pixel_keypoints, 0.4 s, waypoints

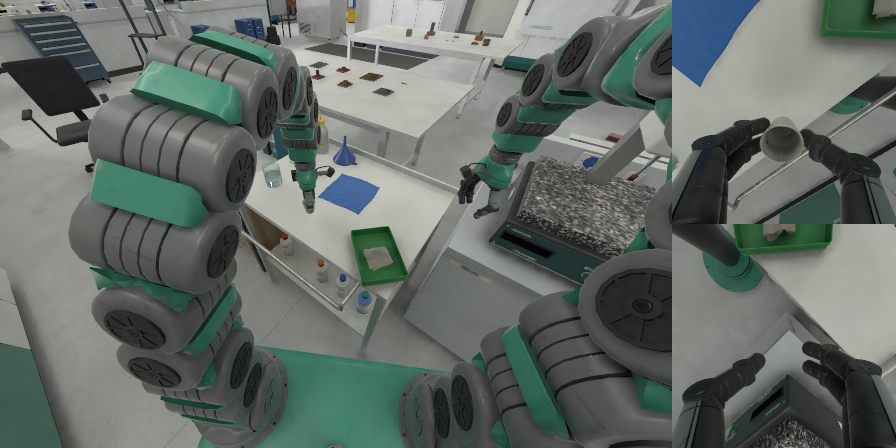R 373 -49 612, 0 66 75, -14 -74 66, 40, tips 0 -29 145, 12 28 146, -12 28 147. L -86 -66 738, 0 66 76, 14 75 -65, 31, tips 0 25 145, 12 -23 146, -12 -25 147. Camera 639, 0 -66 -75

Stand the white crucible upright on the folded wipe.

R657416500639481505630462496i500500500m500501500 L515452420515504434512491425t500492497i500505499m500507498
